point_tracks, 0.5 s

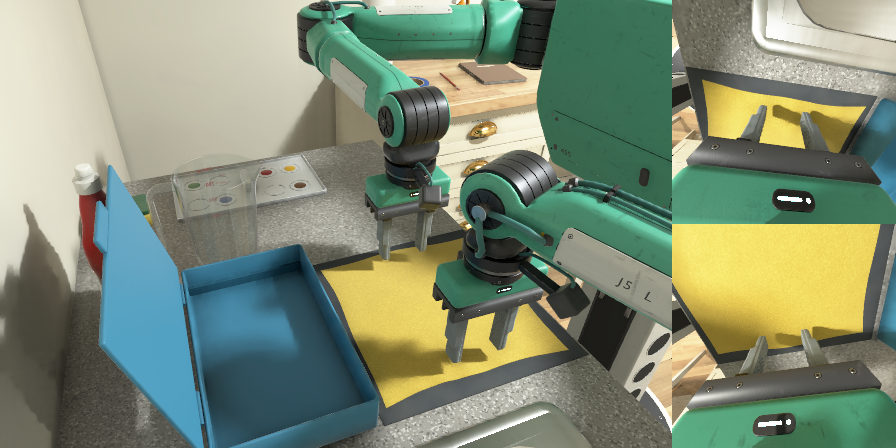R 102 33 743, 1 82 57, -95 20 -26, 50. L 169 144 585, 1 83 56, -95 19 -26, 50. Base. Camera 485, -2 -82 -57
0: (407.6, 176.1, 0.674)
1: (422.3, 240.1, 0.752)
2: (380.5, 249.6, 0.734)
10: (492.1, 264.6, 0.518)
11: (449.5, 350.0, 0.576)
12: (500.5, 335.3, 0.594)
base: (0.000, 0.000, 0.000)

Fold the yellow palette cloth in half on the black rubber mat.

0: (408.8, 178.8, 0.679)
1: (423.3, 242.1, 0.757)
2: (381.8, 251.6, 0.739)
10: (493.7, 266.4, 0.523)
11: (451.2, 350.9, 0.581)
12: (501.8, 336.3, 0.599)
